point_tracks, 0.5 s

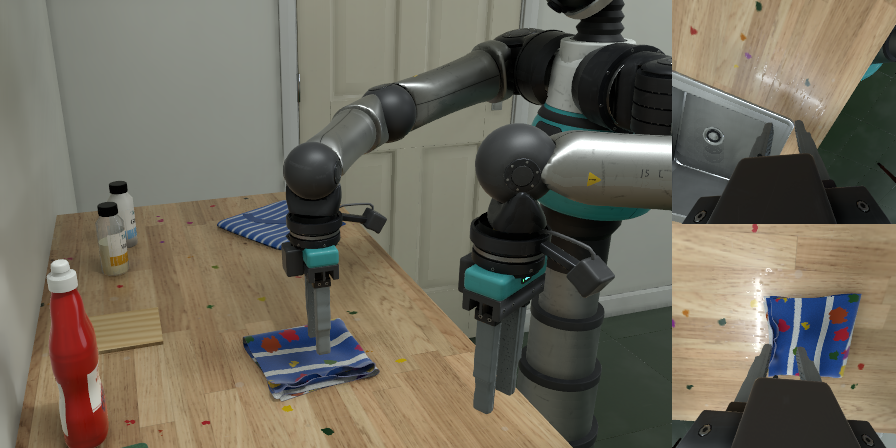R -23 149 907, 2 93 36, -27 -34 90, 35. L 155 161 666, 1 93 37, 69 -27 68, 30. Camera 1445, 0 -93 -37
0: (314.6, 251.8, 0.864)
1: (323.1, 345.2, 0.882)
2: (312.7, 325.2, 0.932)
10: (504.8, 277.6, 0.622)
11: (507.4, 377.8, 0.683)
12: (480.4, 400.0, 0.649)

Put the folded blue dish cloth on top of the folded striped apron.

0: (291.7, 221.4, 0.949)
1: (301.4, 307.9, 0.962)
2: (290.6, 293.1, 1.011)
10: (504.2, 277.9, 0.623)
11: (506.9, 378.1, 0.683)
12: (479.9, 400.2, 0.650)
